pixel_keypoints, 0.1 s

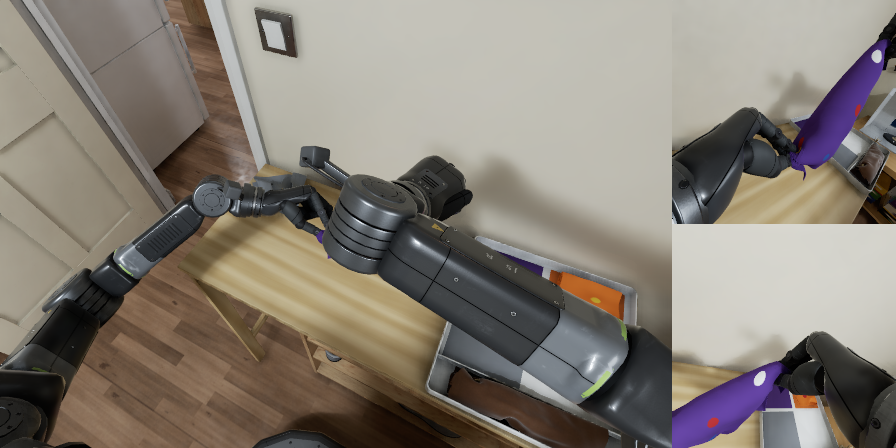R 123 -30 533, 16 28 95, 70 -71 9, 0, tips 15 41 126, 24 51 126, 5 47 125, -10 43 56, -22 41 51. L -16 12 715, 69 71 14, -67 70 -25, 0, tips 14 -37 125, 24 -47 125, 7 -50 125, -10 -43 56, -22 -42 51. Base. Camera 1613, -5 -58 -81

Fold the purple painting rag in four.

R589416500t502518494i498492497m500493496r500500500l500500500 Lt503483494i498507497m499505497r500500500l501501500 B500500500
